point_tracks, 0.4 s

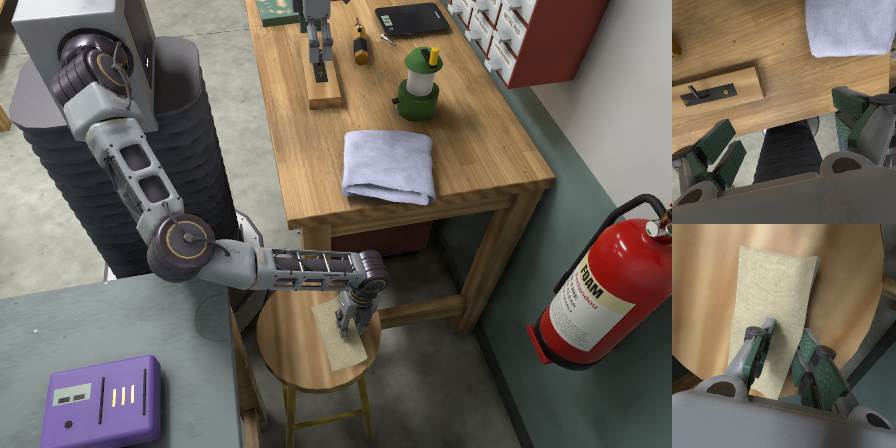R 35 254 1244, -17 64 75, 94 -13 32, 32. L -47 -416 1150, -1 61 79, 21 78 -59, 112. Camera 1798, 1 -61 -79
0: (358.3, 298.4, 1.154)
1: (339.0, 325.6, 1.235)
2: (358.4, 321.6, 1.252)
10: (313.3, -5.6, 1.055)
11: (320.0, 61.2, 1.111)
12: (309.7, 29.3, 1.189)

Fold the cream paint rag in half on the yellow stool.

0: (359.2, 298.2, 1.154)
1: (338.0, 325.8, 1.234)
2: (361.0, 321.0, 1.254)
